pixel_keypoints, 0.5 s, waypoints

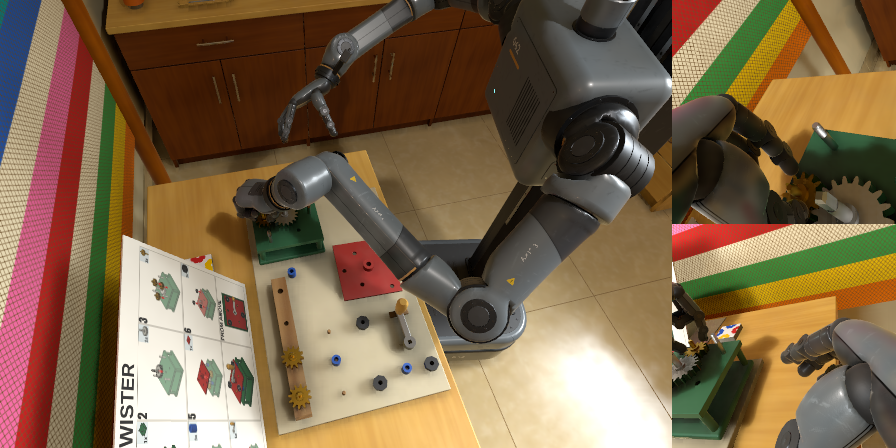R -66 -218 994, 11 99 7, -99 12 -7, 96, tips 17 -13 122, 29 106 123, 6 107 125, -18 107 121. L -158 -22 873, -7 52 85, 90 40 -16, 10, tips 17 -28 123, 25 -65 125, 6 -44 74, -13 -40 66. Base. Camera 827, 2 -55 -84

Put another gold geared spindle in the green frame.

Rt500500500 L417418463429475468418469466t500501500i500500500m500500500r500500500 B500500500
